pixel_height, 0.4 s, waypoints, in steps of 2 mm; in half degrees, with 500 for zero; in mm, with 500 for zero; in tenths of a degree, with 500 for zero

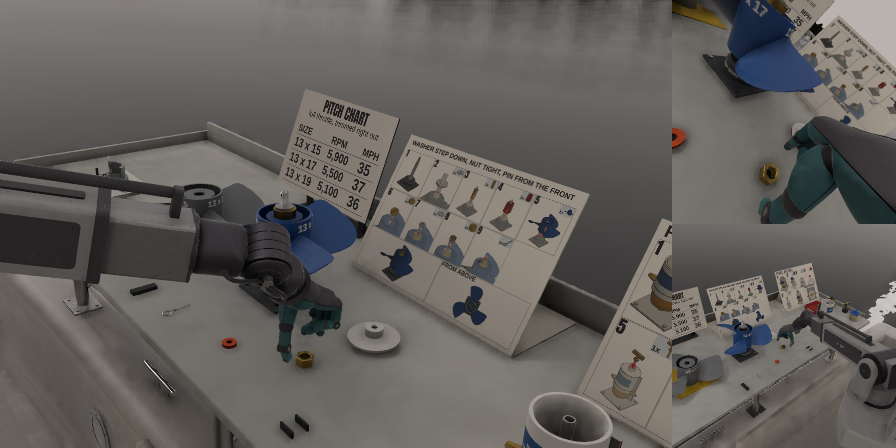R -29 605 934, 0 100 0, 57 0 82, 45, tips 15 3 122, 15 90 122, 6 36 87, -8 31 78, -18 32 70. Base. Camera 1470, 1 39 92, 100 -4 0

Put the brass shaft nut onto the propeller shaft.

R303343429500507500482t500513500i500488501m500500500r500500499l500500500 B500500500
